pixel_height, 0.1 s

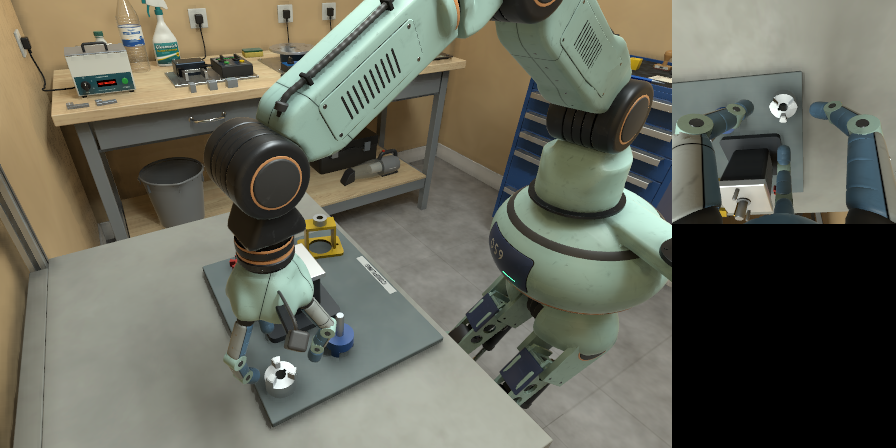R -68 412 326, 0 100 1, -100 0 10, 70, tips 0 -47 147, 36 21 147, -36 21 147. Base. Camera 497, 1 56 83, 100 -2 0

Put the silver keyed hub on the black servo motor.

R273351078499501501483t500506499i488493497m512493497 B500500500
